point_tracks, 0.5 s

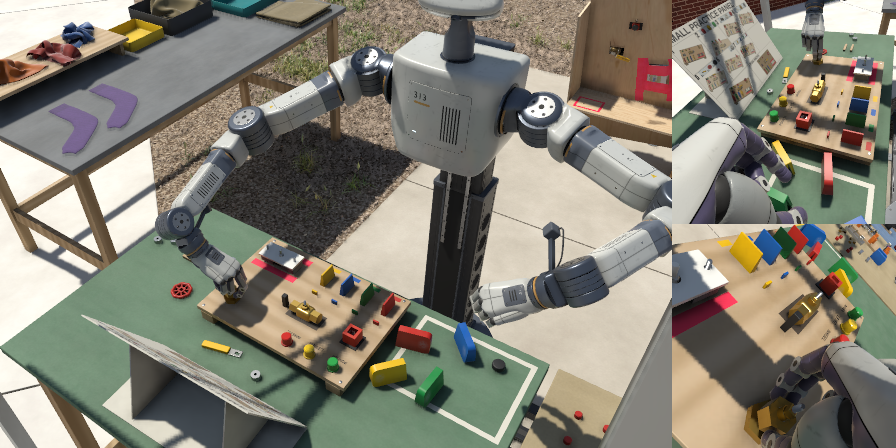R -262 160 1503, 2 76 65, 94 21 -28, 25, tips 15 27 124, 24 67 125, 7 67 125, -10 40 66, -21 39 60. L 301 157 1205, -3 34 94, 99 -9 6, 14, tips 15 -26 125, 15 -67 126, 7 -43 74, -10 -40 66, -21 -39 59. Base. Camera 2013, -3 -76 -65
0: (221.8, 252.8, 1.424)
1: (220.7, 285.8, 1.509)
2: (236.8, 290.3, 1.496)
3: (0.015, 0.027, 0.124)
4: (0.024, 0.067, 0.125)
5: (0.007, 0.067, 0.125)
6: (-0.010, 0.040, 0.066)
7: (-0.021, 0.039, 0.060)
10: (504.8, 288.1, 1.092)
11: (495.5, 301.6, 1.206)
12: (478.8, 303.2, 1.204)
13: (0.015, -0.026, 0.125)
14: (0.015, -0.067, 0.126)
15: (0.007, -0.043, 0.074)
16: (-0.010, -0.040, 0.066)
17: (-0.021, -0.039, 0.059)
base: (0.000, 0.000, 0.000)

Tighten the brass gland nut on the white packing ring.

0: (221.9, 252.9, 1.425)
1: (226.2, 285.1, 1.511)
2: (231.4, 291.0, 1.496)
3: (0.016, 0.043, 0.120)
4: (0.023, 0.058, 0.123)
5: (0.006, 0.060, 0.122)
6: (-0.010, 0.040, 0.061)
7: (-0.020, 0.039, 0.055)
10: (504.7, 288.1, 1.092)
11: (495.4, 301.6, 1.206)
12: (478.8, 303.2, 1.204)
15: (0.006, -0.043, 0.074)
17: (-0.022, -0.039, 0.059)
